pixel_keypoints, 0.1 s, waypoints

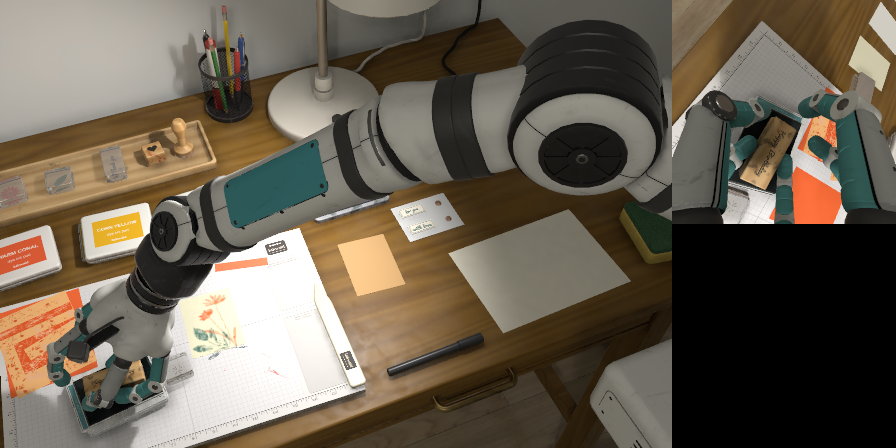R -286 181 869, -55 69 46, -14 -62 77, 54, tips 0 -35 146, 34 -12 146, 20 28 146, -20 29 147, -35 -12 146. Camera 1589, -1 -65 -76

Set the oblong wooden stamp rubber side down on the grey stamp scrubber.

R300615483254748487260682481t500503499i497502499m498495499r502496499l504502499
